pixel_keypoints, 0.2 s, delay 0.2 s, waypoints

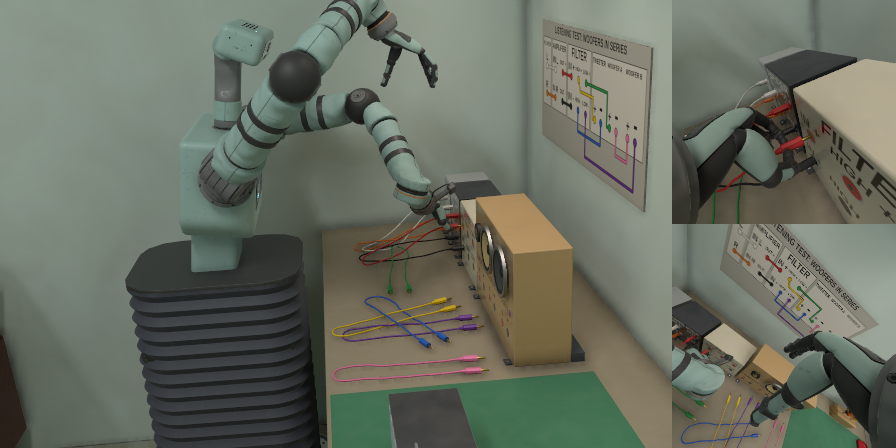R 151 -298 1590, 3 90 43, 100 -1 -5, 81, tips 13 -10 103, 18 89 104, 3 90 105. L 284 15 1892, 57 77 28, 2 33 -94, 3, tips 15 -28 90, 16 -48 92, 5 -38 53. Base. Camera 1562, -9 -94 -33

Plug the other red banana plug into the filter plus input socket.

R571200501547288500594286500 L589451500616509502614505498t501493497i501507496m500500501 B500501500
